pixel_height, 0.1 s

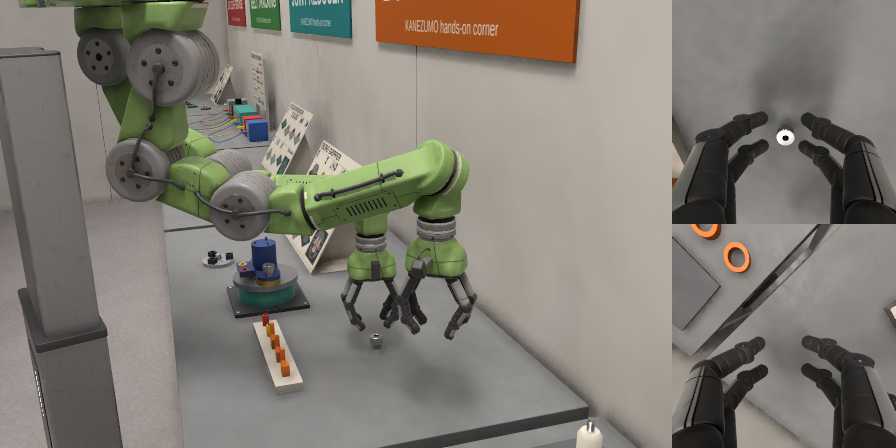R 144 489 1005, 0 100 0, -90 0 43, 40, tips 18 -28 146, 18 28 147, -18 28 147, -18 -28 146. L 52 590 1247, 0 100 0, 99 0 16, 36, tips 18 26 146, 18 -26 147, -18 -26 147, -18 26 147. Base. Camera 645, -1 30 95, 100 3 0

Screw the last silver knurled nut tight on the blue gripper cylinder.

R435322157500500500499t500500500i500500499m500500499r500500500 L372319051501500500500t500500500i500499499m500499499r500501499
